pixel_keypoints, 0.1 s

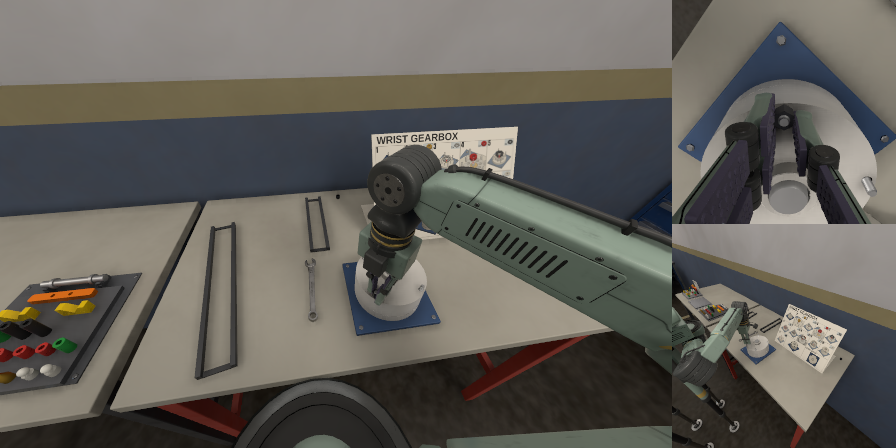R 83 126 446, 0 74 67, -77 -43 48, 12. Base. Head -8 42. Camera 488, 0 -74 -67

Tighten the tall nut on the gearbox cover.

R553535494545602496540589494 B500500500
